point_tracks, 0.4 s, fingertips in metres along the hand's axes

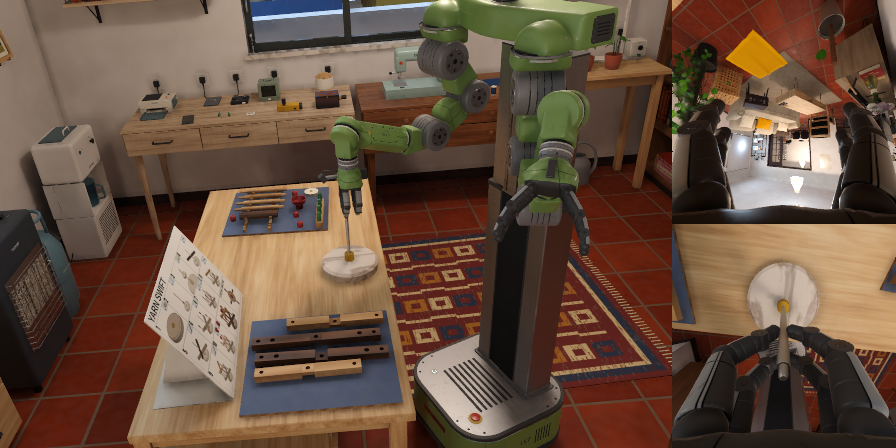R 46 -38 1740, 7 86 50, -19 -48 86, 5, tips 19 -11 146, 18 10 146, -18 7 146, -18 -4 146. L 367 27 1032, -25 95 -21, 91 15 -39, 126, tips 18 74 147, 18 -74 147, -18 -74 147, -18 74 147. Base. Camera 1032, -7 -87 -50
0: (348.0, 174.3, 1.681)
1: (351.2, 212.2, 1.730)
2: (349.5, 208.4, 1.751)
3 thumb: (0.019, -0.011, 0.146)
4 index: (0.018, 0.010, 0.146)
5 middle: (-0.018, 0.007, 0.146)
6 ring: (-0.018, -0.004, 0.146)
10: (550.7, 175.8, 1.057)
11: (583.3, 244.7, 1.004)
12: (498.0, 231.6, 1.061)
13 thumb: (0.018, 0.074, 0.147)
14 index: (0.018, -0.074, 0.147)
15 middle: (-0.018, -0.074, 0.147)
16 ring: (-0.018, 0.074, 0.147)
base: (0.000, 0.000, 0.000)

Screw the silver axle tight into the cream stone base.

0: (346.9, 177.3, 1.668)
1: (347.3, 214.8, 1.722)
2: (351.5, 212.0, 1.735)
3 thumb: (0.019, -0.003, 0.143)
4 index: (0.018, -0.002, 0.140)
5 middle: (-0.018, -0.005, 0.141)
6 ring: (-0.018, 0.008, 0.140)
10: (551.0, 175.9, 1.057)
11: (583.6, 244.8, 1.004)
12: (498.2, 231.7, 1.061)
